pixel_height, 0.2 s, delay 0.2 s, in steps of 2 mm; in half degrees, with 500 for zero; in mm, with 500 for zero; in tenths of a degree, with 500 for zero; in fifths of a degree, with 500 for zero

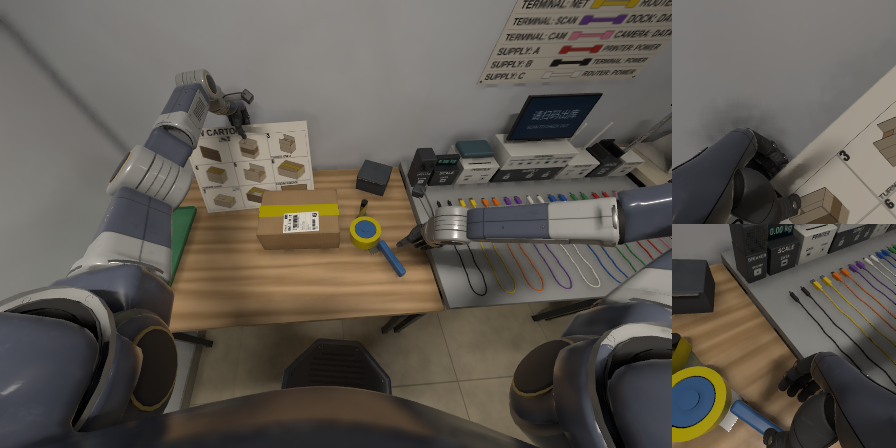R 212 587 332, -47 88 8, 76 36 54, 46, tips 15 16 124, 21 77 125, 4 78 125, -13 78 122, -28 80 110. L -313 463 694, 0 100 6, -2 6 -100, 23, tips 15 -27 125, 21 -66 125, 4 -65 125, -13 -67 122, -27 -68 109. Base. Head 3 56. Camera 1479, 0 83 56, 100 0 0

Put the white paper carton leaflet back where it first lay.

R406240446500500500501t500499500i500500500m500500500r500500500l500500500 L244130508500500500493t500501499i500509500m500508500r500508500l500507500 B500500500
